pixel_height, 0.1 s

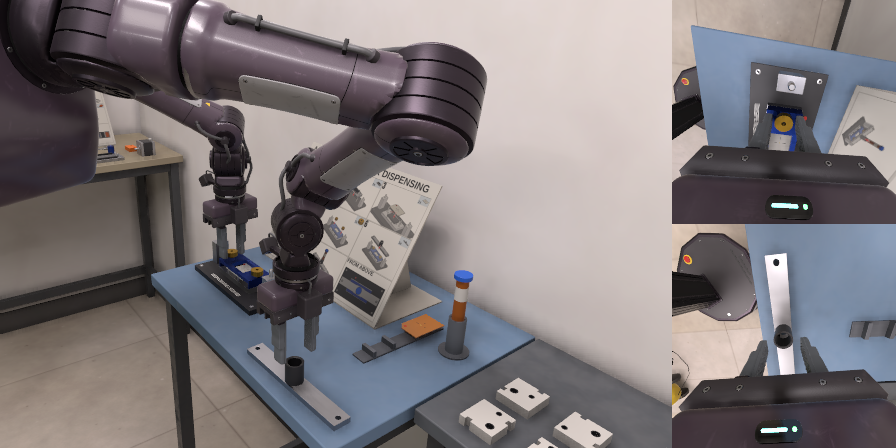R -46 495 727, 0 100 1, 77 0 64, 46. L -214 505 1112, 0 100 0, 74 0 67, 33. Base. Camera 565, 1 36 93, 100 -4 0

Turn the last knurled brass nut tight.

R294347070 L231250060500464500507 B500500500
